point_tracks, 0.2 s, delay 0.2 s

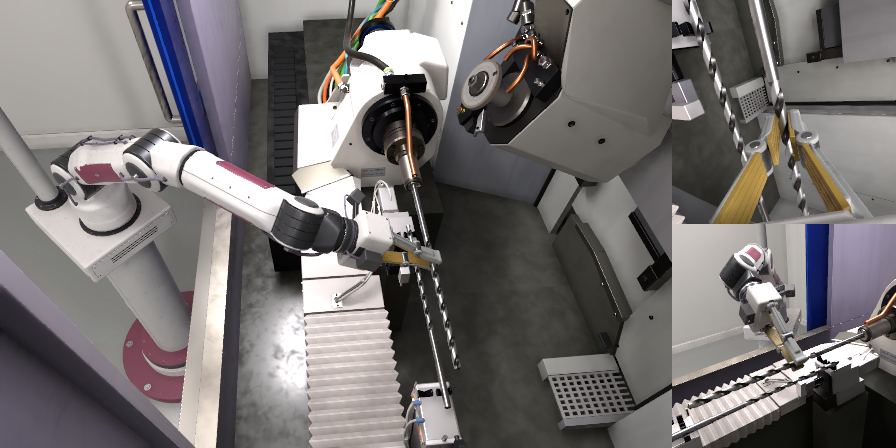R 178 67 910, 87 25 43, 49 -57 -66, 10. Camera 933, 0 -61 -79
0: (376.0, 244.1, 0.858)
1: (423.3, 262.4, 0.920)
2: (433.1, 254.1, 0.900)

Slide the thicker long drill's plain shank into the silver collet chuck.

0: (374.9, 238.2, 0.865)
1: (423.5, 255.4, 0.924)
2: (430.0, 249.8, 0.910)
